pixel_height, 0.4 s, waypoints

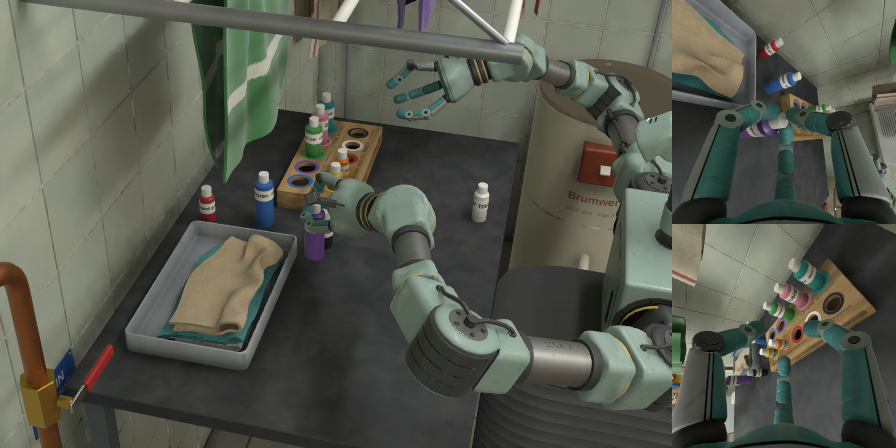R 151 872 1687, -92 39 -2, 39 92 0, 51, tips 0 -33 147, 29 16 147, -29 17 147. L -10 879 1312, -57 40 72, -25 -92 31, 13, tips 0 11 143, 15 -5 145, -15 -6 144. Base. Camera 1027, 2 57 82, 100 -3 0

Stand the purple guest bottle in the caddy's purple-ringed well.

R398097154t500500500i499500500m500500500 L293152164500500500487t500500500i490502496m510502496 B500500500
